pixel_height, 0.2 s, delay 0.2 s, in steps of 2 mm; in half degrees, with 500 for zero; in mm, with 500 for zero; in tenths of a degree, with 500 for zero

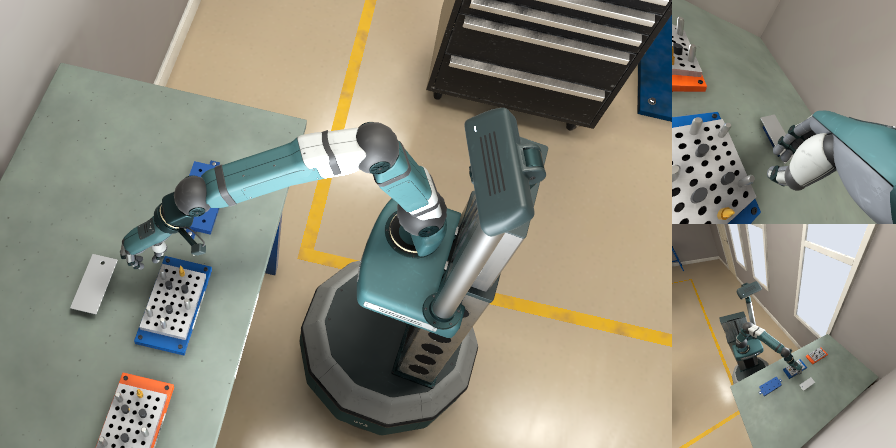R -249 1476 700, 0 100 1, -97 0 -25, 17, tips 15 31 124, 24 63 126, 7 63 126. Base. Camera 2451, 9 87 48, 99 -10 0

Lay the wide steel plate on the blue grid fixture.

R106267469501501504501t500500500i500500500m500500500 B500500500
